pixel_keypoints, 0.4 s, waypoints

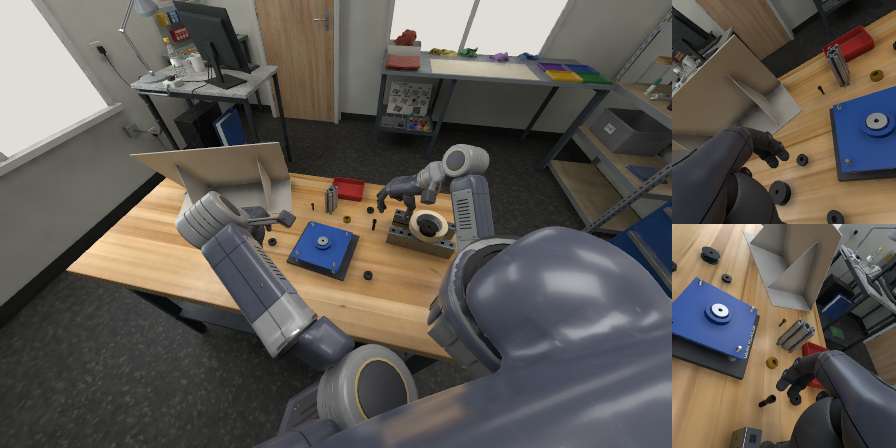R 168 -34 668, 1 65 76, -81 -44 39, 54, tips 15 12 124, 24 81 125, 6 81 126, -10 40 66, -22 40 59. L -179 43 566, 0 65 76, 11 76 -64, 72, tips 15 -4 125, 24 -90 125, 6 -91 125, -10 -40 66, -21 -39 59. Base. Head -30 50. Camera 1437, 0 -65 -76

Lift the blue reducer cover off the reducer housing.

R570419535572474537551463527t500501500m500499500r500500500l501500501 L461469638465538619469495615t500500500i500500500m500500500r500500500l500500500 B500500500
